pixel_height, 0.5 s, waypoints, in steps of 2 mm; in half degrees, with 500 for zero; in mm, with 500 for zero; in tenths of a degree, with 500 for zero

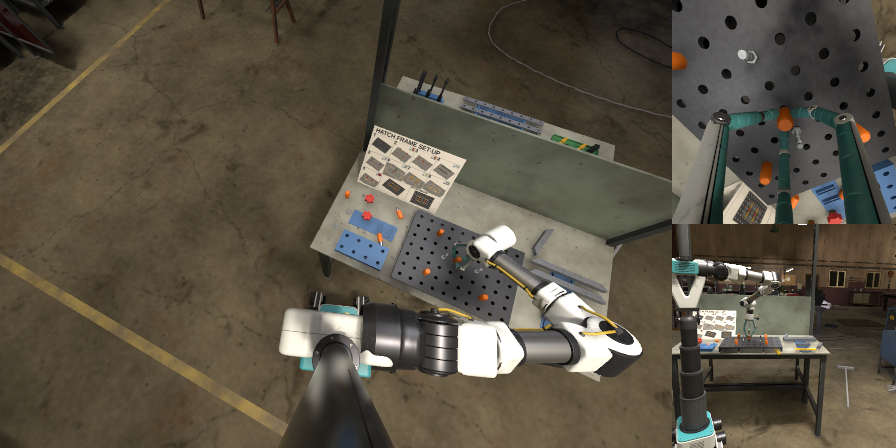R 520 1134 272, -4 100 0, -100 -4 -9, 17, tips 0 -14 198, 14 8 199, -13 8 199. Base. Camera 2039, -1 93 36, 100 1 0

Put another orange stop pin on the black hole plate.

R456259448499500500508t500524491i466481483m534479482 B500500500
